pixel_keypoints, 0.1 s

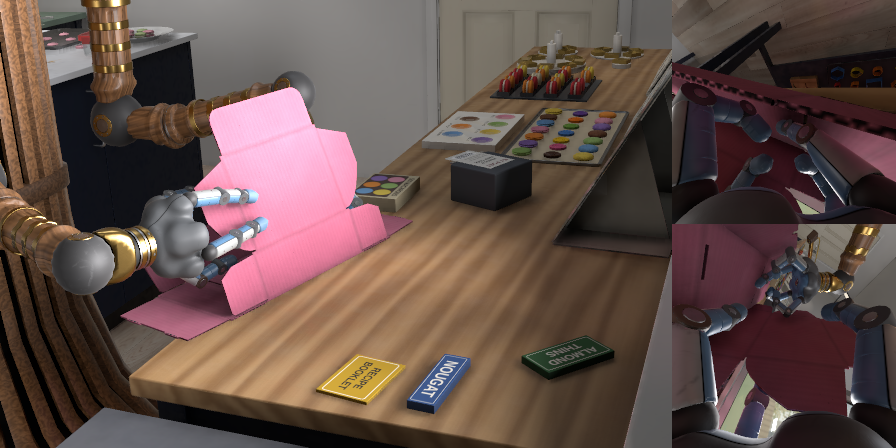R -153 -9 1485, 65 -22 73, 22 -86 -46, 95, tips 0 -80 179, 80 0 179, -4 35 190, -33 4 190. L -48 29 1687, 11 95 -29, -6 29 95, 12, tips 0 -3 176, 34 0 132, 0 -35 132, -34 0 132. Base. Camera 1411, -5 -94 -34

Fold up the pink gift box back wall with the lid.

R339516503393535501404442504t500500501i500500500m503500500r500500500 L466433500472535506473523495t500519510i500500500m500500500r500500500 B500500500
